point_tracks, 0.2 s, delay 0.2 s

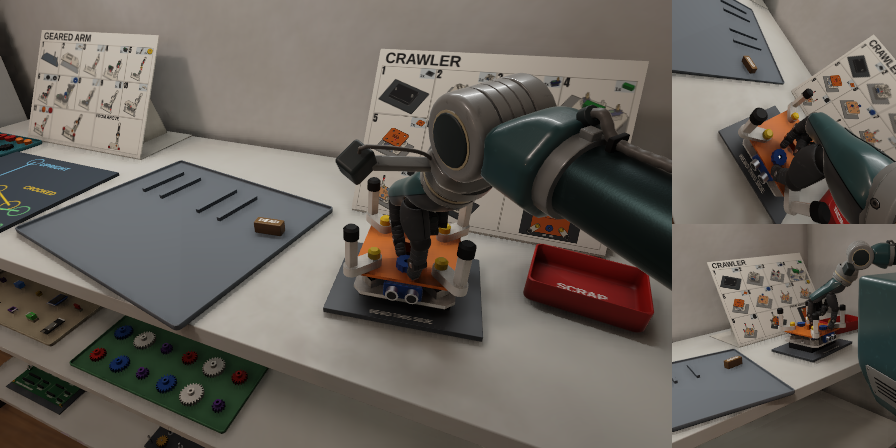R 88 42 492, 2 85 52, -18 -51 84, 17, tips 14 24 124, 15 69 125, 7 44 68, -10 40 61, -22 40 54. Camera 377, -1 -85 -53
0: (414.2, 166.7, 0.430)
1: (411.1, 265.6, 0.476)
2: (401.2, 248.2, 0.508)
3: (0.014, 0.024, 0.124)
4: (0.015, 0.069, 0.125)
5: (0.007, 0.044, 0.068)
6: (-0.010, 0.040, 0.061)
7: (-0.022, 0.040, 0.054)

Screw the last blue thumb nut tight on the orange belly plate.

0: (414.4, 169.0, 0.431)
1: (418.8, 263.8, 0.484)
2: (392.6, 252.3, 0.505)
3: (0.015, 0.023, 0.124)
5: (0.006, 0.043, 0.074)
6: (-0.010, 0.040, 0.063)
7: (-0.021, 0.039, 0.059)
